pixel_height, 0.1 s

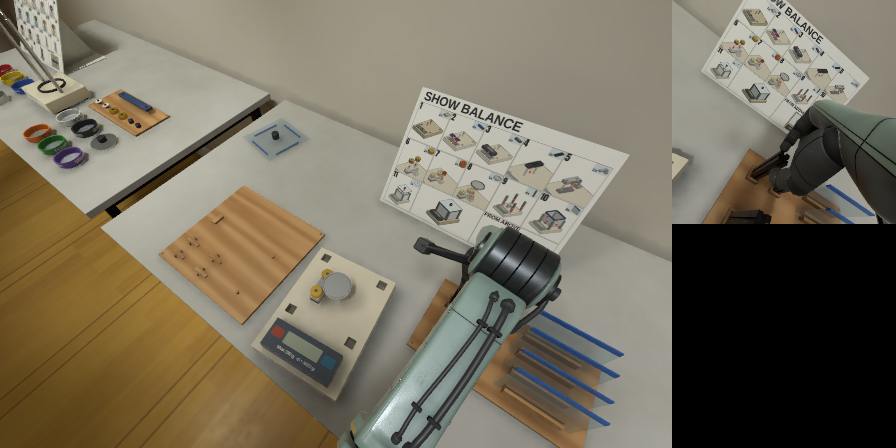R 235 534 282, -1 100 0, 59 0 81, 17, tips 19 30 149, 20 82 150, 8 52 89, -13 48 80. Base. Camera 661, -2 79 61, 100 3 0

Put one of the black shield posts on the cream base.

R469277121500500500501t500500500i500500500m500500501r500501500 B500500500
